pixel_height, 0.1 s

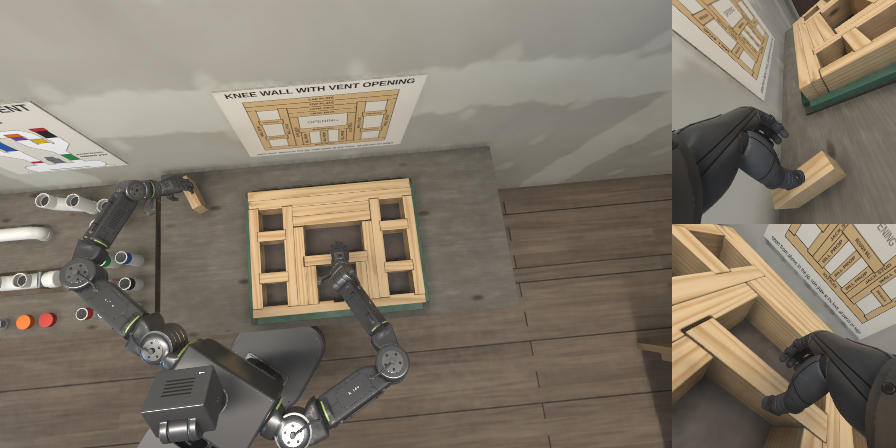R -7 1349 151, -1 100 -2, -12 2 99, 51, tips 13 7 104, 18 70 106, 4 70 105, -10 70 102, -23 72 92. L -568 1285 374, 1 100 -1, -87 0 -50, 48, tips 13 -9 104, 18 -70 105, 3 -69 105, -10 -70 102, -23 -72 92. Base. Camera 1460, 0 98 20, 100 0 0

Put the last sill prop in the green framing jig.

R338259152502500499497t500502500i500500500m500499500r499500500l500500500 L181187144502501501501t500500500i500500500m500499500r500499500 B500500500
